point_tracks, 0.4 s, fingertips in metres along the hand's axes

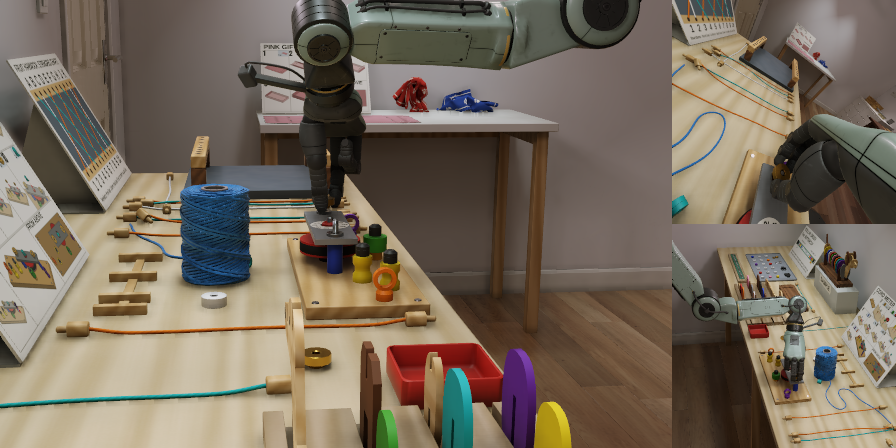R -17 -39 1262, 0 98 21, 17 -21 96, 19, tips 20 36 148, 31 74 150, 7 75 150, -13 51 67. Camera 318, 1 -98 -21
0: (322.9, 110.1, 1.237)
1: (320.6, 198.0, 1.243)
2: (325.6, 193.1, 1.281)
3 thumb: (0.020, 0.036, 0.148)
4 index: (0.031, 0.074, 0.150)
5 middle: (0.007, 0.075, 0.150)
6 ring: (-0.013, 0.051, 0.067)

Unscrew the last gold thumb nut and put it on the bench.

0: (323.5, 109.5, 1.237)
1: (327.0, 196.3, 1.252)
2: (319.2, 193.4, 1.274)
3 thumb: (0.022, 0.059, 0.141)
4 index: (0.029, 0.064, 0.146)
5 middle: (0.007, 0.064, 0.145)
6 ring: (-0.013, 0.051, 0.068)
